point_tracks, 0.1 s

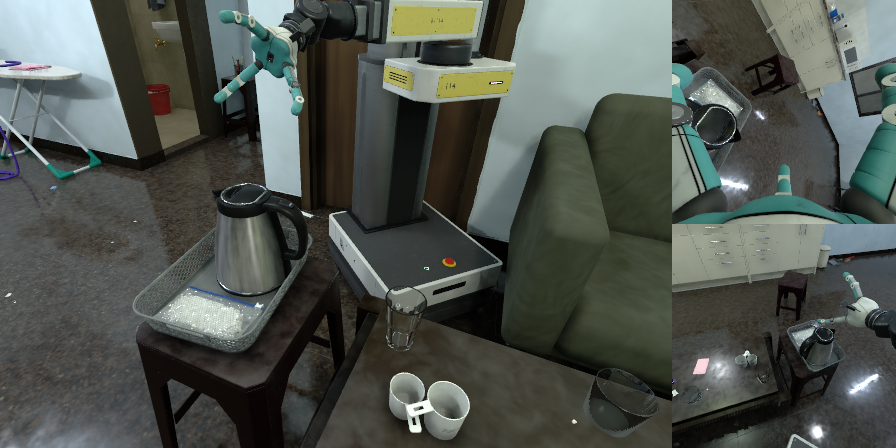R -161 -252 614, -41 74 -53, -85 -53 -8, 142, tips 0 -100 134, 87 50 135, -87 50 135. Camera 625, 2 -85 -53
0: (277.4, 47.9, 0.677)
1: (282.9, 105.6, 0.620)
2: (203.0, 54.1, 0.607)
3: (0.000, -0.100, 0.134)
4: (0.087, 0.050, 0.135)
5: (-0.087, 0.050, 0.135)

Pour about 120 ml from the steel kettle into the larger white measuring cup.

0: (278.3, 63.9, 0.692)
1: (283.9, 122.0, 0.636)
2: (205.9, 72.3, 0.622)
4: (0.087, 0.051, 0.134)
5: (-0.087, 0.051, 0.134)
